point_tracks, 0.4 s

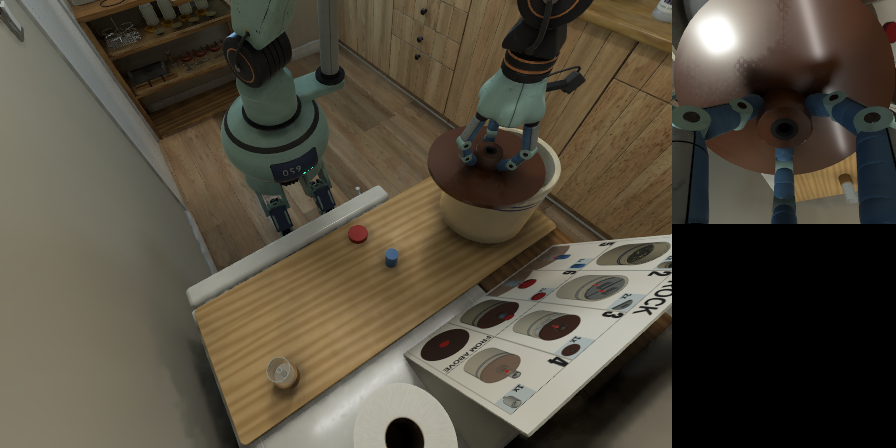R 259 -119 538, 7 56 83, -30 81 -51, 39, tips 0 -28 146, 24 14 146, -23 14 146. Base. Camera 647, -8 -56 -83
0: (514.3, 90.0, 0.439)
1: (487.2, 142.0, 0.553)
2: (485.6, 165.8, 0.523)
3: (0.000, -0.028, 0.146)
4: (0.024, 0.014, 0.146)
5: (-0.023, 0.014, 0.146)
base: (0.000, 0.000, 0.000)

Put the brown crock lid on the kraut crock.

0: (539.6, 73.6, 0.452)
1: (508.3, 130.2, 0.563)
2: (508.0, 147.1, 0.540)
3: (0.000, -0.001, 0.134)
4: (-0.007, -0.005, 0.127)
5: (0.006, -0.003, 0.128)
